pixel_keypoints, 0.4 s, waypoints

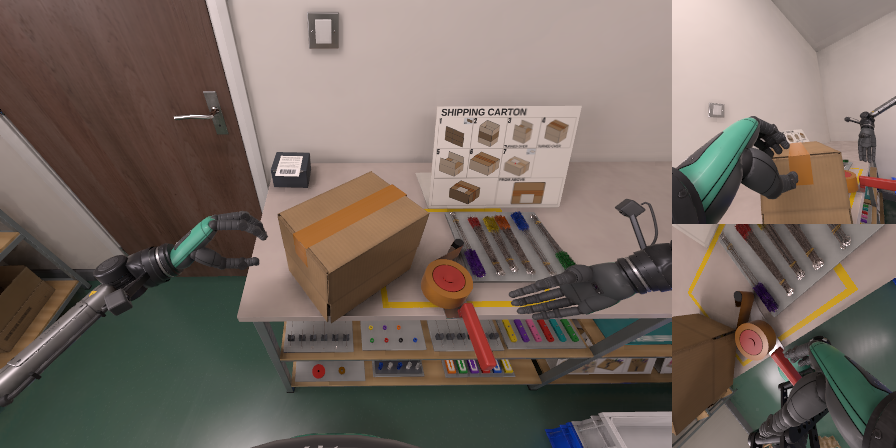R 359 125 519, -97 24 10, 20 42 89, 96, tips 15 -12 123, 21 106 124, 4 106 125, -12 107 122, -28 104 102. L -146 43 507, 90 23 36, -31 93 18, 36, tips 15 -21 124, 21 -72 125, 4 -72 125, -12 -73 122, -28 -74 109. Base. Head 0 45. Camera 1432, 0 -69 -72

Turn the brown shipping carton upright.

R679502698655503631622534599t499501500i500500500m500500500l500500500 L357629591427615563419583547t500500500i500501500r500500500l500500500 B500500500
